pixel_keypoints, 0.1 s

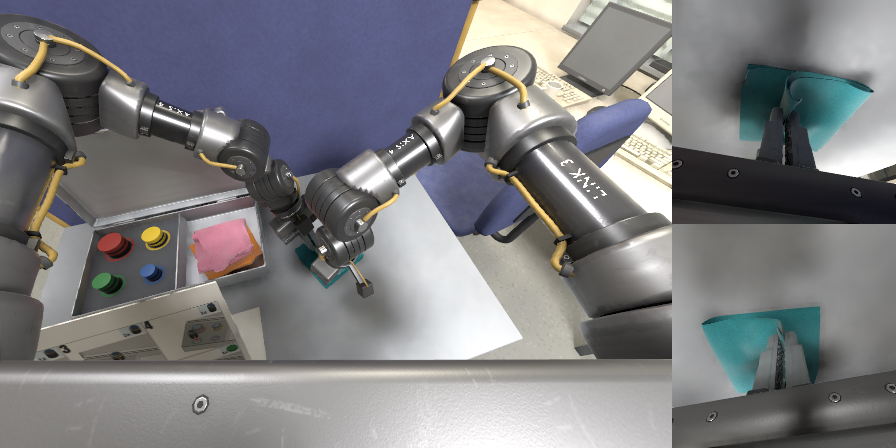R -7 103 605, -10 38 92, -67 65 -35, 5. L -58 49 641, 34 64 69, 72 -65 24, 5. Base. Head 0 56. Camera 600, 0 -56 -83

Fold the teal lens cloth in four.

R500546505500557508489575498 L453484503480524506469540499 B500500500
